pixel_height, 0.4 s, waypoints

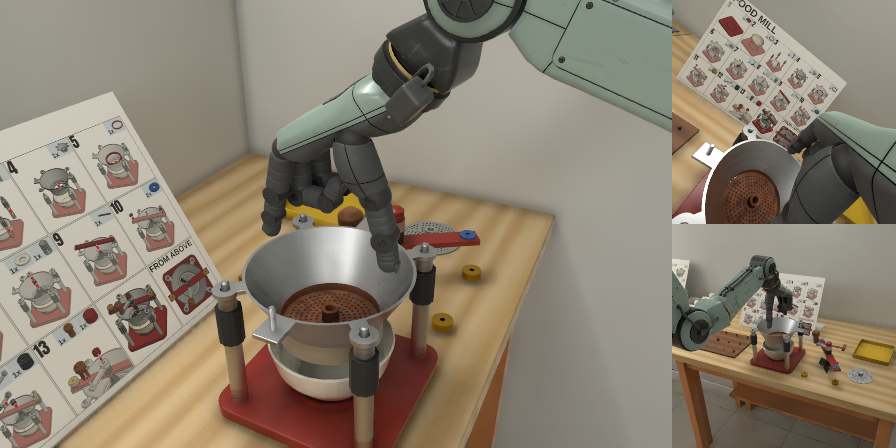R -13 290 478, 0 100 0, -86 0 51, 76, tips 19 -7 149, 20 123 149, 8 53 90, -14 49 80. Base. Camera 482, -1 50 87, 100 2 0

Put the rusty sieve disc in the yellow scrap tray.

R328256171500500500477t500518500i500487501m500500500r500500500
